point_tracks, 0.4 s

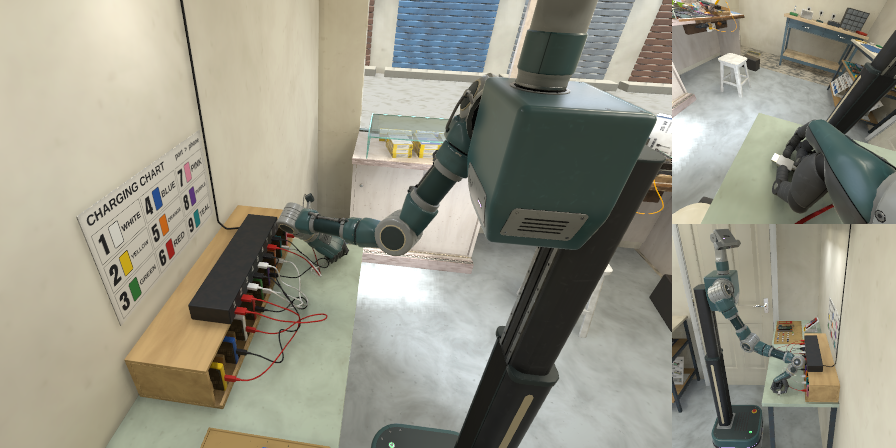R -10 101 1198, 5 57 82, 97 18 -18, 4, tips 18 33 106, 18 60 108, 7 44 64, -10 40 58, -21 41 52. Base. Camera 731, 3 -84 -54
0: (329.6, 234.0, 1.100)
1: (328.5, 253.3, 1.200)
2: (335.6, 254.7, 1.196)
3: (0.018, 0.033, 0.106)
4: (0.018, 0.060, 0.108)
5: (0.007, 0.044, 0.064)
6: (-0.010, 0.040, 0.058)
7: (-0.021, 0.041, 0.052)
base: (0.000, 0.000, 0.000)

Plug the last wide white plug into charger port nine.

0: (330.0, 229.3, 1.090)
1: (328.7, 249.4, 1.190)
2: (334.8, 250.4, 1.188)
3: (0.019, 0.039, 0.103)
4: (0.019, 0.052, 0.104)
5: (0.007, 0.045, 0.063)
6: (-0.010, 0.041, 0.057)
7: (-0.022, 0.042, 0.051)
